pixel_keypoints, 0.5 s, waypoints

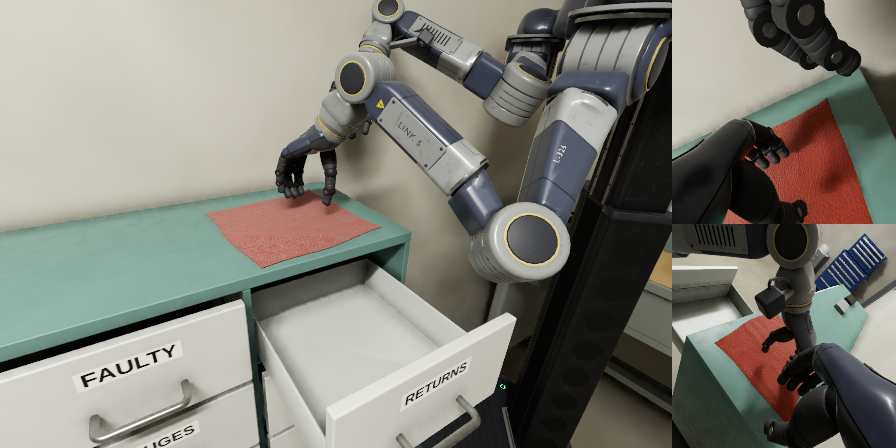R 45 -192 699, -3 91 42, -59 32 -74, 42, tips 15 18 125, 21 75 125, 4 76 125, -12 76 122, -28 78 110. L -46 -57 646, -4 91 42, 79 29 -55, 53, tips 16 -12 124, 21 -80 126, 4 -80 125, -12 -81 122, -27 -83 109. Camera 1285, 3 -91 -42

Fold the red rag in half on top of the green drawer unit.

R516291481518382493510392472t500500500i500500501m500500500r500500500l500500500 L422351415434463420421449427t500483498i500512499m500508499r500505500l500505500
